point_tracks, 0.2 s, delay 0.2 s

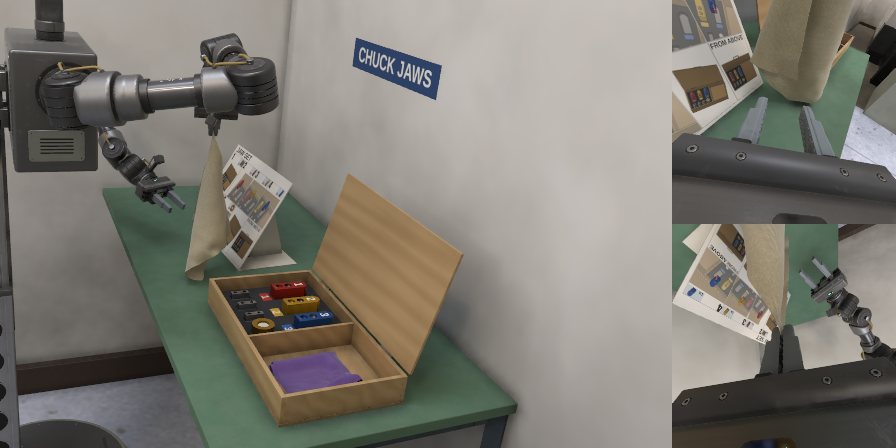R -329 -250 1843, -23 53 81, -97 -3 -26, 2. L -482 -52 2057, 72 57 -40, -60 21 -77, 40. Base. Camera 880, 12 -93 -35
0: (216.4, 99.2, 1.745)
1: (216.3, 129.8, 1.846)
2: (208.1, 129.3, 1.840)
10: (149.5, 183.5, 2.105)
11: (165.9, 207.5, 2.034)
12: (181.7, 203.6, 2.081)
base: (0.000, 0.000, 0.000)

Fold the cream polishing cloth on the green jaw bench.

0: (211.7, 100.4, 1.746)
1: (216.5, 131.6, 1.846)
2: (208.9, 130.8, 1.845)
10: (145.6, 184.4, 2.083)
11: (166.0, 208.7, 2.021)
12: (180.3, 204.0, 2.071)
